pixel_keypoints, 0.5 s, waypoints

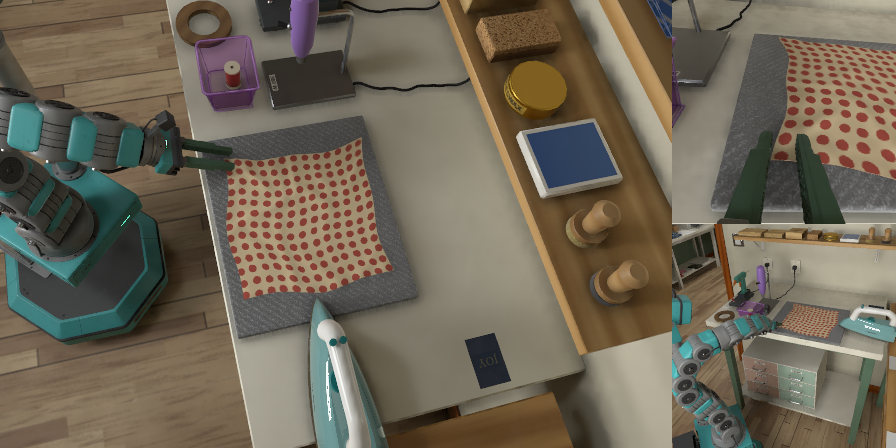R -211 -126 1161, 80 7 60, 19 92 -35, 22. Camera 1976, 10 -38 -92

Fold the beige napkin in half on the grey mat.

R332393509389392508392420508
